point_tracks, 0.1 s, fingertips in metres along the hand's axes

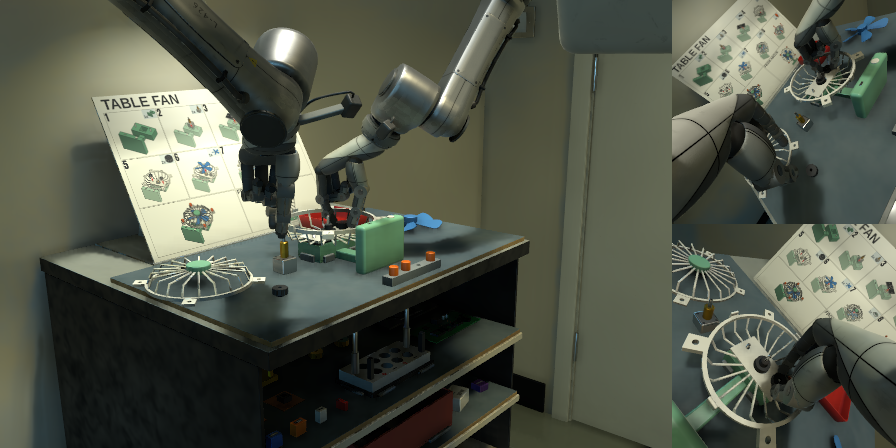R 9 -9 1180, 2 96 26, -92 -8 39, 6, tips 16 33 134, 17 64 135, 7 47 73, -11 44 64. L -79 -2 956, 2 97 25, 33 23 -91, 17, tips 15 -27 134, 16 -74 136, 7 -47 80, -11 -43 71. Camera 346, -2 -97 -25
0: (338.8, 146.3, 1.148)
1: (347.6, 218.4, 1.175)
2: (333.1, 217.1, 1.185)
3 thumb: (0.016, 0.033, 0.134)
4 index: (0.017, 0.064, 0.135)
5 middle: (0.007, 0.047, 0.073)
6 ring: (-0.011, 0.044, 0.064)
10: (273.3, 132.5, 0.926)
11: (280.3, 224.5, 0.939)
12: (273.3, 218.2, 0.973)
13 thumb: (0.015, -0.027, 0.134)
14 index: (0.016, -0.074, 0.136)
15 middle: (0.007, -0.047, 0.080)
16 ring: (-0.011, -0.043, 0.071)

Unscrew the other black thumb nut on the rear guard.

0: (339.7, 146.1, 1.151)
1: (347.0, 217.7, 1.180)
2: (335.0, 217.6, 1.182)
3 thumb: (0.017, 0.051, 0.129)
4 index: (0.020, 0.048, 0.129)
5 middle: (0.007, 0.047, 0.070)
6 ring: (-0.011, 0.045, 0.061)
10: (273.2, 132.6, 0.926)
11: (280.3, 224.5, 0.939)
12: (273.2, 218.2, 0.973)
13 thumb: (0.014, -0.027, 0.134)
16 ring: (-0.011, -0.044, 0.070)
